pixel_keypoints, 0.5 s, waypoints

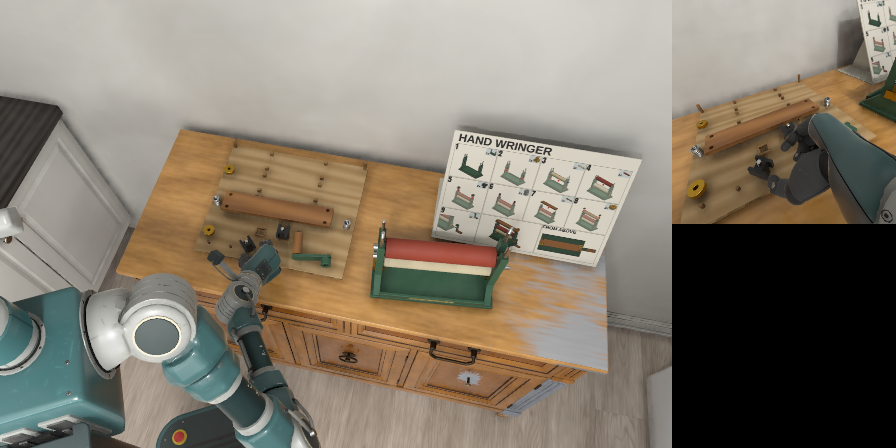R -203 66 1308, -37 -16 92, 80 -55 23, 23, tips 15 20 124, 15 73 126, 6 44 74, -10 40 66, -21 39 60. Base. Camera 1256, -2 -48 -88

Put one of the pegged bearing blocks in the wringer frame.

R424547540405540536421525538t500500500i501500500m500500500r500500500l500500500 B500500500
